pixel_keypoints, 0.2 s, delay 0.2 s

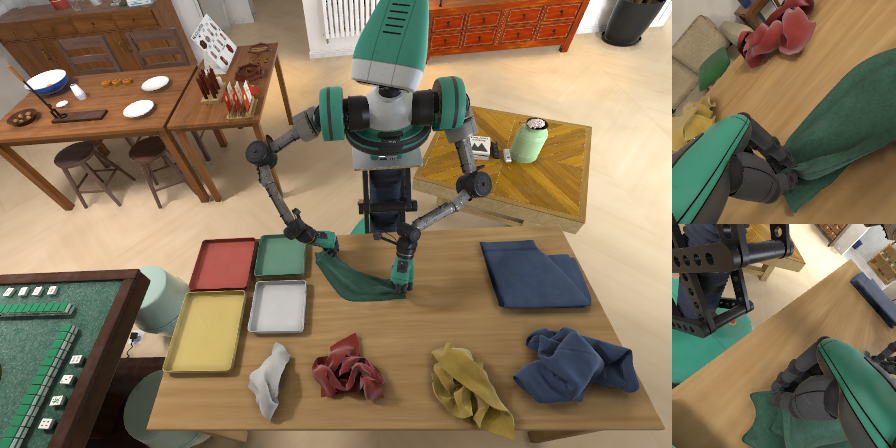R -32 101 1303, 8 61 79, 97 -24 9, 0, tips 16 41 126, 21 56 127, 4 55 126, -13 54 122, -28 55 110. L 218 223 1177, 10 59 80, 27 -79 55, 2, tips 15 -38 125, 21 -54 127, 4 -56 125, -13 -54 122, -28 -55 109. Base. Camera 1108, -9 -61 -79

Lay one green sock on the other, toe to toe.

R488509500486538499497534501t499485499i500512498m500513499r500513500l501515500 L560566500560582506557599494t500511499i500486499m500489500r501486500l500485500 B500500500
